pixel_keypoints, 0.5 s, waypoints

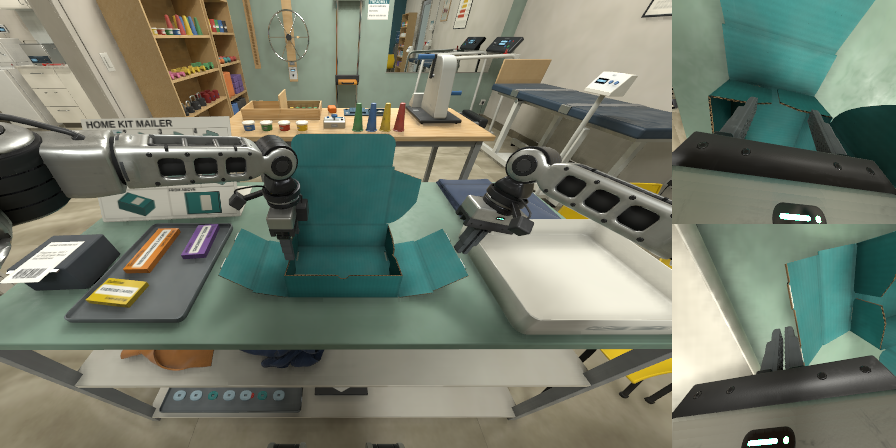R 294 54 518, -23 75 62, -97 -17 -15, 5. L -102 40 520, 0 73 68, 0 -68 73, 72. Base. Head 0 40. Camera 449, 0 -77 -64

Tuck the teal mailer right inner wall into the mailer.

R659475511630537510618535508 L448469516458508515452555505 B500500500 E500500
